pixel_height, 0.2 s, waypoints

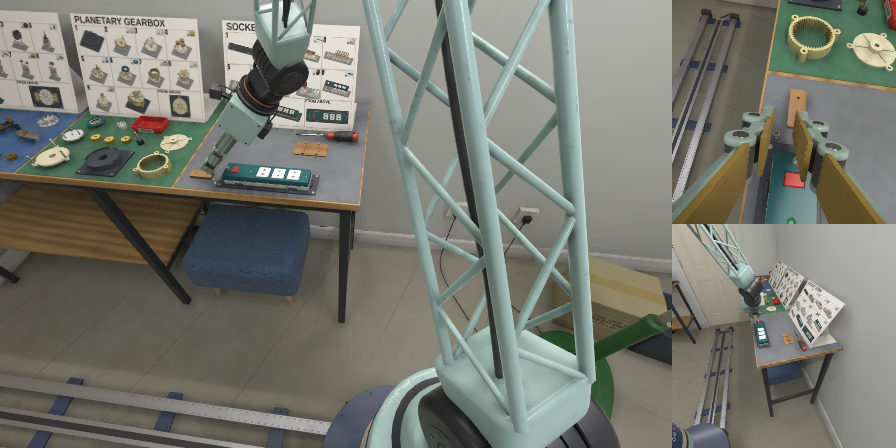R -324 517 641, -64 76 8, 13 0 99, 24. Base. Camera 590, 0 77 64, 100 0 0

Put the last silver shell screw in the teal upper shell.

R208165062500500500500 B500500500
